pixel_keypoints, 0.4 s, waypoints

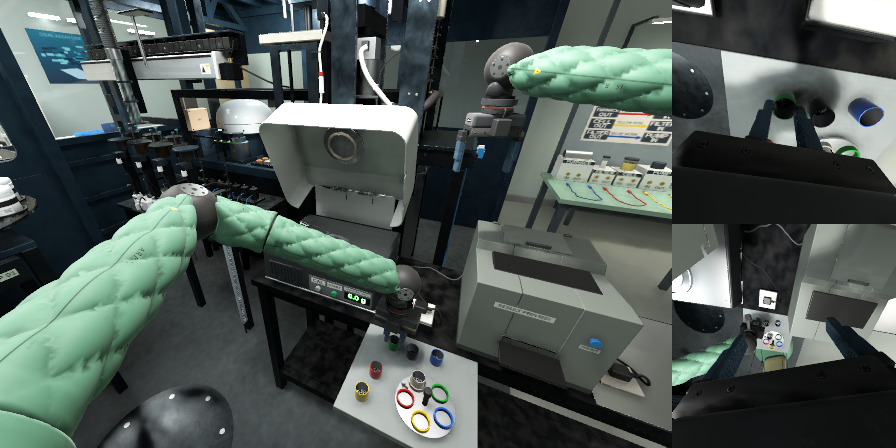R 358 -141 640, 0 88 47, 100 2 -3, 110. L 164 327 737, 1 88 47, 87 23 -44, 30. Base. Head 2 28. Camera 1423, 0 -88 -47

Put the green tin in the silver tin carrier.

R658335500617413500671414500 L562621491564672494550662489 B500500500
